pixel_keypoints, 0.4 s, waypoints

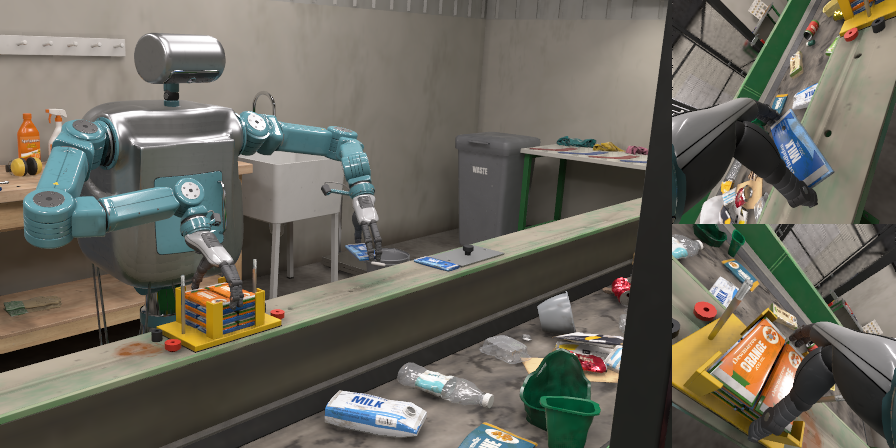R -252 153 1560, -9 98 16, 71 17 -68, 96, tips 15 -26 115, 21 120 116, 4 120 117. L 76 66 1882, 5 97 24, -27 -21 94, 96, tips 16 19 119, 22 -112 121, 4 -111 123. Base. Camera 593, 3 -97 -23

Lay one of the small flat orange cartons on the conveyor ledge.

R383524500363598500396618500t500500500i500500501m500501500 L557478547545536543571551553t499496501i500505502m500504501 B500500500
